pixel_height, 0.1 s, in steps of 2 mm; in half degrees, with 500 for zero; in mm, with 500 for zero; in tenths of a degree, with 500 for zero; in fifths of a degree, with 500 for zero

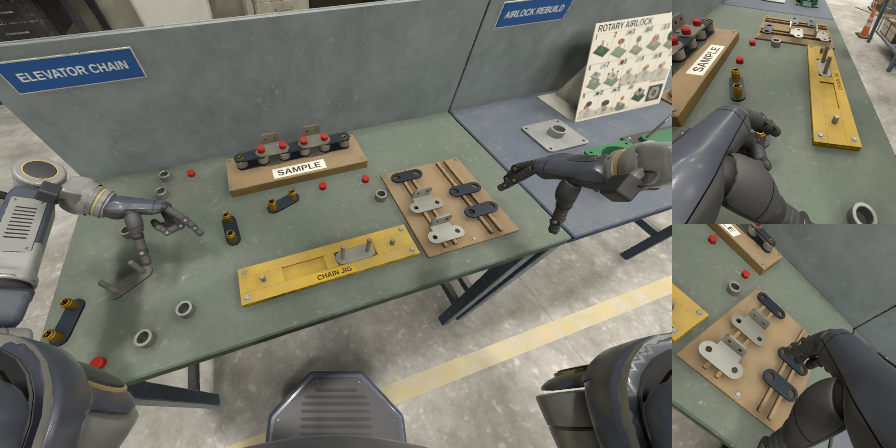R 368 394 326, 0 100 0, -43 0 90, 96, tips 15 -12 123, 21 106 124, 4 106 125, -13 107 122, -28 104 102. L -348 490 296, 43 74 -52, -78 0 -63, 69, tips 16 10 124, 15 -103 124, 6 -44 74, -10 -40 66, -21 -39 59. Base. Head 0 54. Camera 1436, 0 81 58, 100 0 0

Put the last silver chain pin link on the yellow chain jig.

R527204521 L147245473500494500501t500500500i500500500m500500500r500500500l500500500 B500500500
